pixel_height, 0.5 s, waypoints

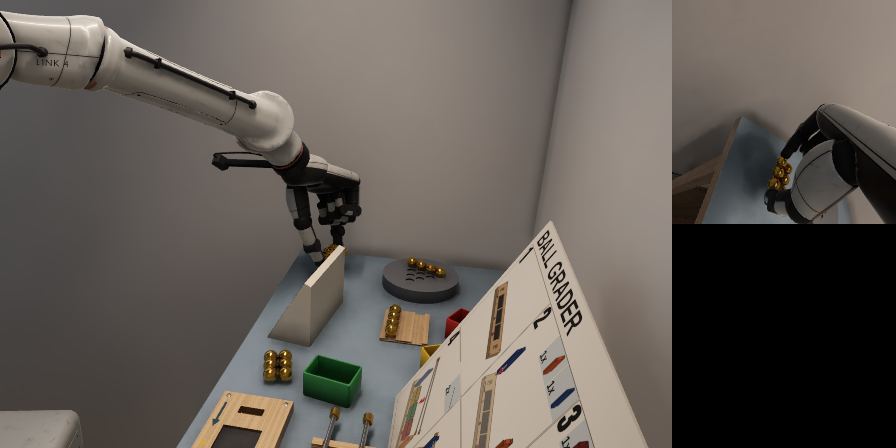R -2 429 980, 24 97 -8, 46 -4 89, 33, tips 21 29 177, 21 104 178, 9 64 89, -14 61 80, -31 60 72. Base. Camera 484, 1 37 93, 100 -3 0

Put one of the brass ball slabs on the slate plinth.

R355245064521561518484t501522495i503478495m500500500r500500500l501500500 B500500500
